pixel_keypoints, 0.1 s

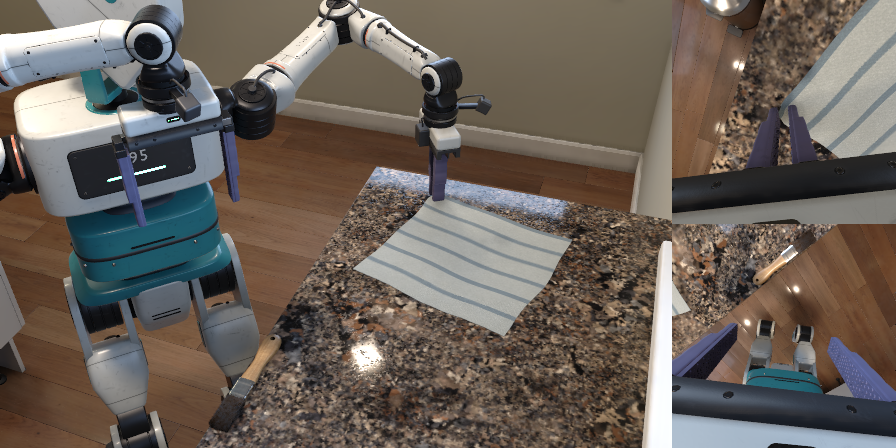R -217 -30 1083, 4 80 60, -92 27 -29, 128. L 209 -67 1536, 5 80 60, 18 58 -79, 13. Camera 1803, -4 -80 -60

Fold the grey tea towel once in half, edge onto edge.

R339361500401449500303488500 L602382500601461502598451499
